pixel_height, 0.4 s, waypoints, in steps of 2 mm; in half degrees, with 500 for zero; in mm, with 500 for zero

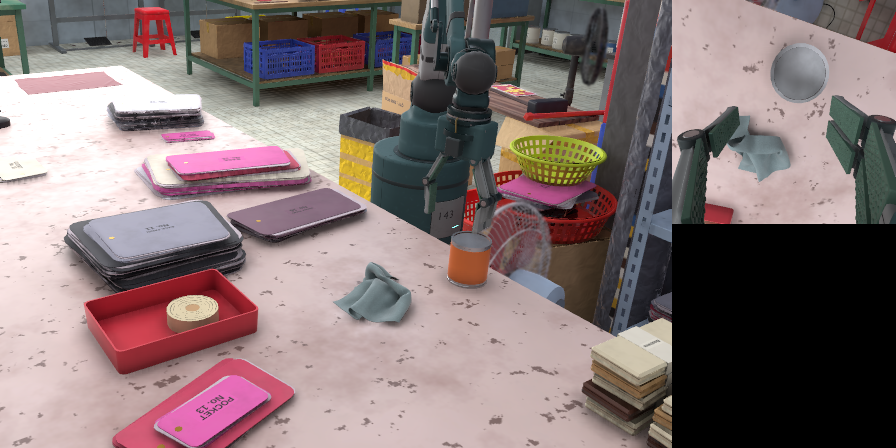R 277 598 1413, -2 100 0, 77 2 -64, 117. Camera 1515, 1 41 91, 100 -3 0

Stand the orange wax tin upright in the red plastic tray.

R477210459501500497500
